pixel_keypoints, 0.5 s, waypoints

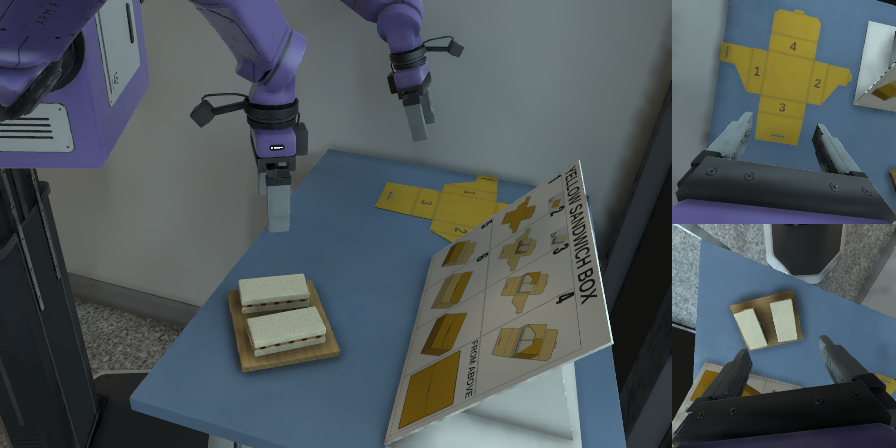R -89 -29 799, -4 85 53, -23 -53 82, 94. L 174 -195 1125, 27 87 42, -29 49 -82, 84. Base. Camera 592, 5 -85 -53

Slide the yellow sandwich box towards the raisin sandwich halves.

R435349500 L577355551586451551593419547 B500500500
